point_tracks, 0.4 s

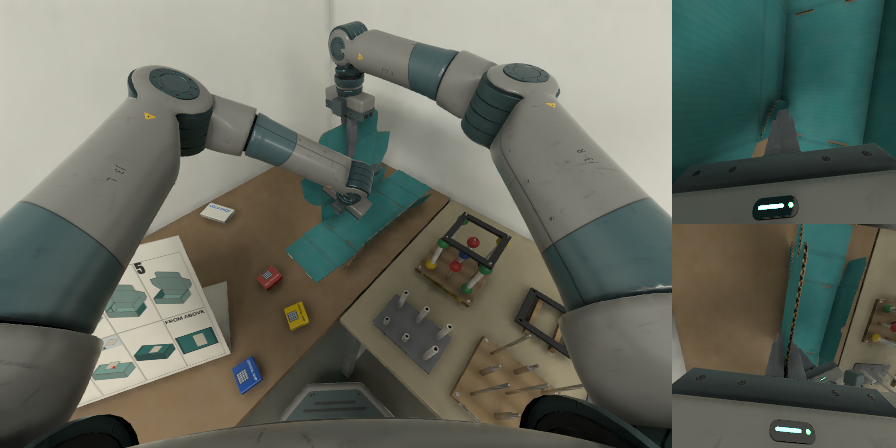R 38 -210 710, 4 66 75, 68 53 -50, 2. L 11 -44 781, -12 19 97, 77 64 -3, 0. Base. Head -2 50. Camera 623, 0 -64 -77
0: (348.2, 109.6, 0.620)
1: (345.4, 149.6, 0.715)
2: (350.9, 152.6, 0.704)
10: (344.4, 198.2, 0.664)
11: (340.7, 211.2, 0.780)
12: (335.9, 207.2, 0.781)
base: (0.000, 0.000, 0.000)
head: (-0.036, 0.872)

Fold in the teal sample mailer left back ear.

0: (348.8, 112.4, 0.627)
1: (346.0, 152.1, 0.721)
2: (350.8, 154.7, 0.711)
10: (345.2, 196.5, 0.670)
11: (340.4, 209.4, 0.787)
12: (335.7, 205.4, 0.787)
